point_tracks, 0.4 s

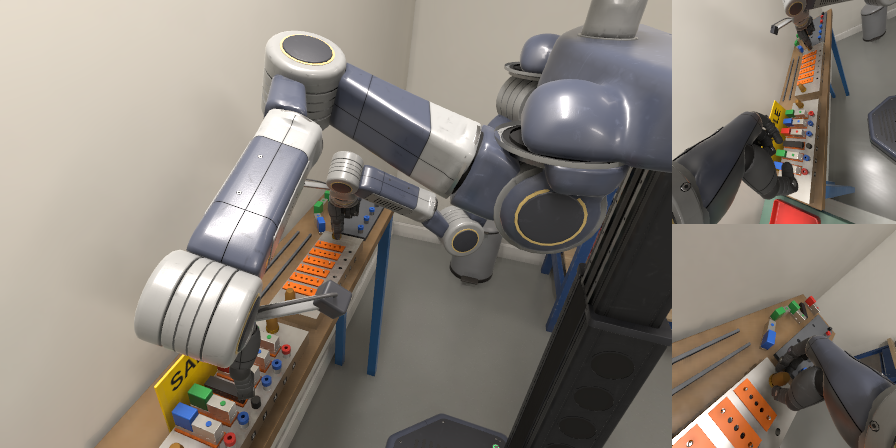R 4 15 1007, -1 85 52, 2 -52 85, 20, tips 15 28 125, 24 63 125, 6 63 125, -10 43 56, -22 42 51. L -109 174 486, -2 85 53, 24 51 -82, 18, tips 17 -23 106, 17 -70 107, 6 -44 74, -10 -40 66, -21 -39 60. Base. Camera 581, 2 -85 -52
0: (337.1, 185.8, 0.945)
1: (336.2, 233.1, 0.990)
2: (336.6, 224.7, 1.024)
3: (0.015, 0.028, 0.125)
4: (0.024, 0.063, 0.125)
5: (0.006, 0.063, 0.125)
6: (-0.010, 0.043, 0.056)
7: (-0.022, 0.042, 0.051)
10: (233.1, 291.3, 0.423)
11: (245.8, 379.8, 0.470)
12: (243.9, 354.1, 0.502)
13: (0.017, -0.023, 0.106)
14: (0.017, -0.070, 0.107)
15: (0.006, -0.044, 0.074)
16: (-0.010, -0.040, 0.066)
17: (-0.021, -0.039, 0.060)
base: (0.000, 0.000, 0.000)

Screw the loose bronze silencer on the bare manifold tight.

0: (337.1, 185.9, 0.945)
1: (343.7, 232.9, 0.992)
2: (329.2, 225.1, 1.022)
3: (0.015, 0.023, 0.124)
4: (0.024, 0.070, 0.125)
5: (0.006, 0.070, 0.125)
6: (-0.010, 0.041, 0.062)
7: (-0.021, 0.039, 0.056)
10: (233.8, 290.8, 0.423)
11: (246.4, 379.5, 0.470)
12: (244.5, 353.8, 0.502)
13: (0.017, -0.023, 0.107)
16: (-0.010, -0.040, 0.065)
